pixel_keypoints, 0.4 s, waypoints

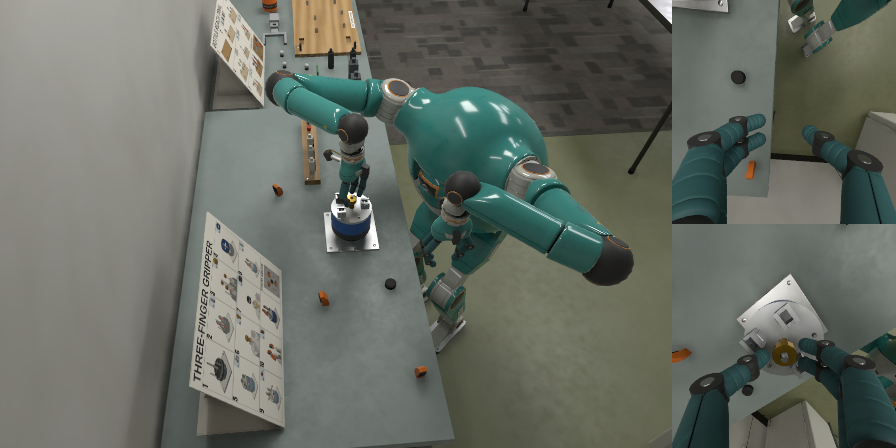R 42 -74 1370, 1 63 77, 49 -68 55, 31, tips 0 -24 145, 12 24 147, -12 23 146. L 257 79 1215, 0 65 76, 99 -9 8, 40, tips 0 29 145, 12 -28 147, -12 -28 146. Base. Camera 1153, 0 -64 -77

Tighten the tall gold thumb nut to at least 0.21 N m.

R515411502518467503512451500t500504500i500495500m500496500 L615500500619546500593550500t500500500i500500499m500500500 B500500500
